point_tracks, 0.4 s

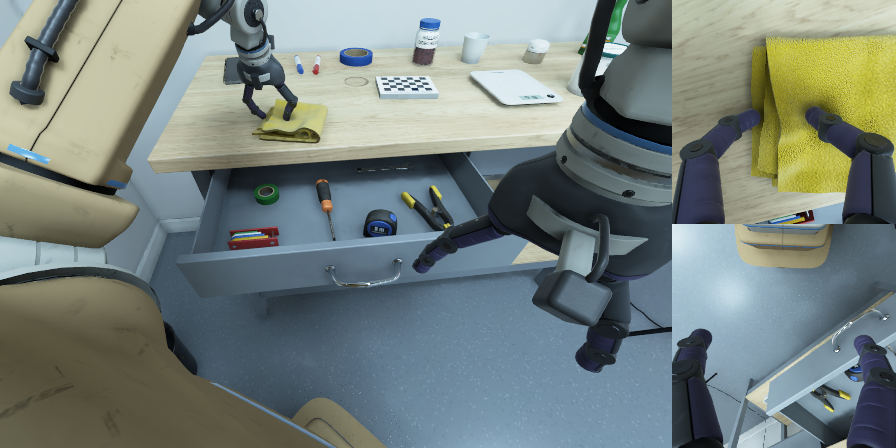R 146 72 257, 0 68 73, -79 -45 42, 126, tips 0 -74 146, 0 74 147. L -145 -258 669, 3 39 92, 99 10 -8, 41, tips 0 28 146, 0 -29 147. Camera 496, 0 -68 -74
0: (580.7, 207.0, 0.169)
1: (590.7, 354.9, 0.227)
2: (422.8, 261.4, 0.288)
3: (0.000, -0.074, 0.146)
4: (0.000, 0.074, 0.147)
10: (259.0, 68.1, 0.558)
11: (285.9, 114.4, 0.667)
12: (260.8, 112.5, 0.671)
13: (0.000, 0.028, 0.146)
14: (0.000, -0.029, 0.147)

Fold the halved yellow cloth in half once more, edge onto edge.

0: (581.1, 207.3, 0.169)
1: (590.8, 355.0, 0.227)
2: (423.0, 261.4, 0.288)
10: (259.5, 69.3, 0.560)
11: (287.1, 115.2, 0.668)
12: (261.2, 113.5, 0.673)
13: (0.000, 0.031, 0.146)
